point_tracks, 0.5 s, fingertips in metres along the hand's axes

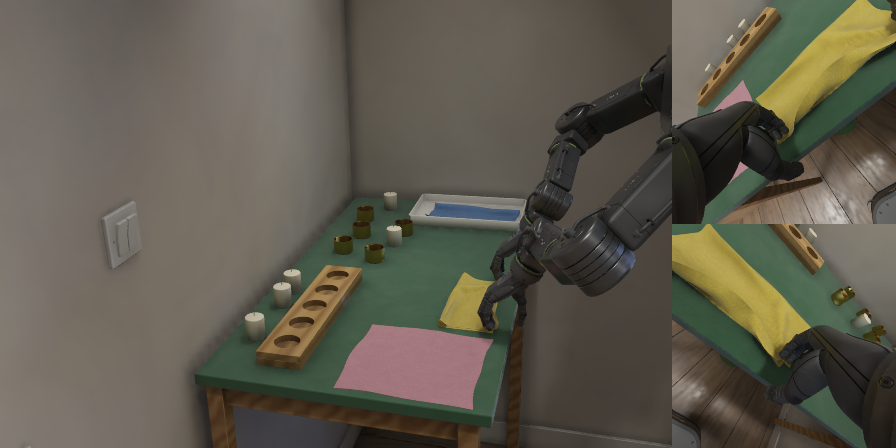R 405 125 1706, 17 94 30, -93 6 36, 43, tips 13 12 104, 18 67 105, 3 67 105, -10 68 102, -23 69 92. L 344 197 1520, 18 94 30, 93 -6 -36, 43, tips 13 -11 104, 18 -67 105, 4 -67 105, -11 -68 102, -23 -69 92. Base. Camera 749, -5 -94 -35
0: (507.6, 228.7, 1.670)
1: (527.2, 277.7, 1.695)
2: (499.1, 278.5, 1.717)
3 thumb: (0.013, 0.012, 0.104)
4 index: (0.018, 0.067, 0.105)
5 middle: (0.003, 0.067, 0.105)
6 ring: (-0.010, 0.068, 0.102)
7 little: (-0.023, 0.069, 0.092)
10: (498.2, 265.9, 1.484)
11: (520.8, 320.2, 1.509)
12: (489.2, 320.6, 1.532)
13 thumb: (0.013, -0.011, 0.104)
14 index: (0.018, -0.067, 0.105)
15 middle: (0.004, -0.067, 0.105)
16 ring: (-0.011, -0.068, 0.102)
17 little: (-0.023, -0.069, 0.092)
base: (0.000, 0.000, 0.000)

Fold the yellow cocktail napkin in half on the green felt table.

0: (507.4, 227.4, 1.669)
1: (524.2, 276.4, 1.696)
2: (501.7, 277.1, 1.714)
3 thumb: (0.013, 0.020, 0.104)
4 index: (0.018, 0.059, 0.105)
5 middle: (0.003, 0.059, 0.105)
6 ring: (-0.010, 0.060, 0.102)
7 little: (-0.023, 0.061, 0.092)
10: (498.5, 265.9, 1.484)
11: (521.2, 320.2, 1.508)
12: (489.5, 320.6, 1.531)
13 thumb: (0.013, -0.011, 0.105)
17 little: (-0.023, -0.070, 0.092)
